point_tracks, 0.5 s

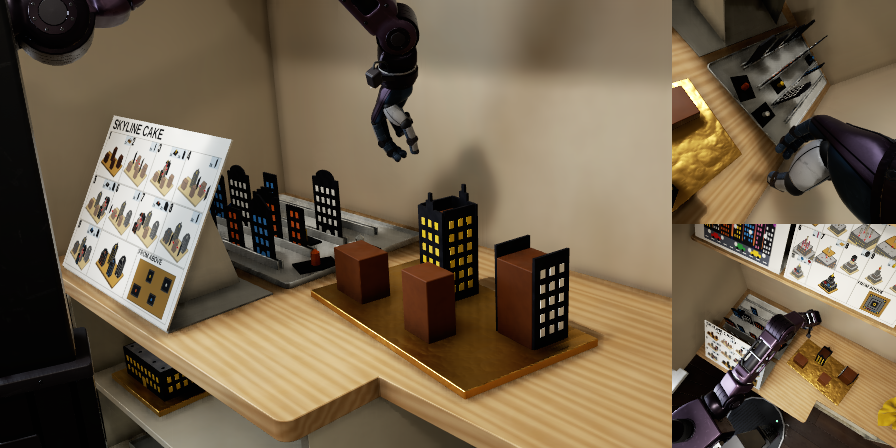R 114 -120 1251, 47 87 16, -53 14 83, 24, tips 12 21 104, 20 58 105, 5 58 105, -8 34 55, -18 32 50. Base. Camera 486, -8 -95 -31
0: (370.5, 83.8, 1.233)
1: (413.1, 146.5, 1.233)
2: (396.7, 152.4, 1.270)
3: (0.012, 0.021, 0.104)
4: (0.020, 0.058, 0.105)
5: (0.005, 0.058, 0.105)
6: (-0.008, 0.034, 0.055)
7: (-0.018, 0.032, 0.050)
base: (0.000, 0.000, 0.000)

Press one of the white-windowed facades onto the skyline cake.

0: (324.2, 79.8, 1.217)
1: (355.1, 145.3, 1.268)
2: (331.3, 154.2, 1.257)
4: (0.020, 0.057, 0.105)
7: (-0.017, 0.032, 0.050)
